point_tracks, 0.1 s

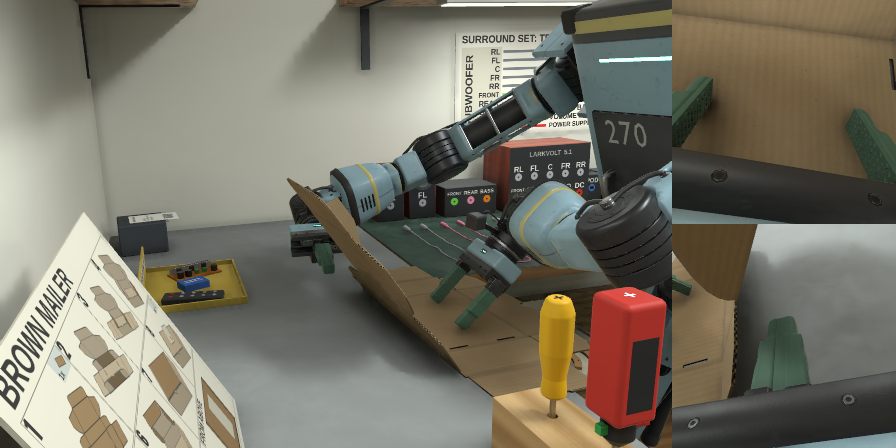R -14 76 1136, 21 49 -85, -98 8 -20, 0. L 192 140 1046, -66 75 5, -18 -23 96, 110. Base. Camera 1230, -3 -97 -24
0: (315.1, 231.8, 1.237)
1: (332.6, 264.3, 1.138)
2: (321.8, 265.4, 1.134)
10: (497.7, 253.1, 1.040)
11: (436.4, 293.3, 1.108)
12: (464.2, 321.0, 0.984)
base: (0.000, 0.000, 0.000)

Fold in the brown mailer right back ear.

0: (319.6, 234.8, 1.257)
1: (337.5, 270.5, 1.162)
2: (326.9, 271.5, 1.158)
10: (496.9, 255.0, 1.040)
11: (435.8, 295.4, 1.108)
12: (463.7, 323.2, 0.984)
